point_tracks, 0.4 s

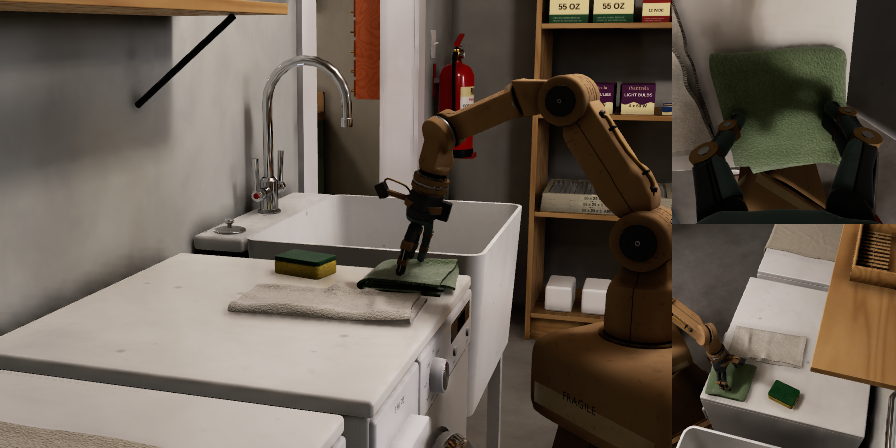R 124 61 1551, -23 92 31, 34 -22 91, 80, tips 0 -48 122, 10 47 123, -10 46 123. Camera 415, -1 -98 -20
0: (426.4, 192.8, 1.514)
1: (399.9, 267.0, 1.506)
2: (416.0, 251.7, 1.597)
3: (0.000, -0.048, 0.122)
4: (0.010, 0.047, 0.123)
5: (-0.010, 0.046, 0.123)

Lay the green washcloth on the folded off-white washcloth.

0: (426.3, 200.4, 1.517)
1: (399.9, 274.4, 1.509)
2: (415.7, 258.8, 1.600)
3: (0.000, -0.046, 0.122)
4: (0.010, 0.045, 0.123)
5: (-0.010, 0.045, 0.123)
